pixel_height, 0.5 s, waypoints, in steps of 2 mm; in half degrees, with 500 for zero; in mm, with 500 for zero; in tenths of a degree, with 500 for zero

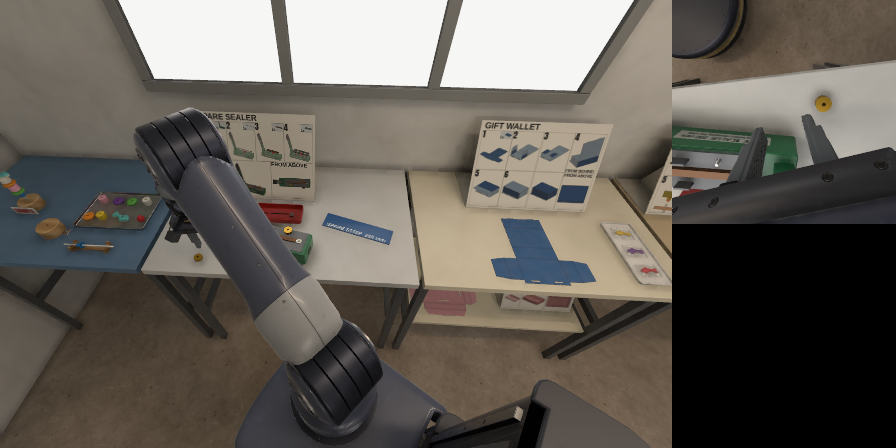R -373 699 512, 0 100 0, -99 1 -12, 42. Base. Camera 1551, 0 77 64, 100 0 0

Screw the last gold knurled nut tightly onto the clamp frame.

R192248404500420500500 B500500500
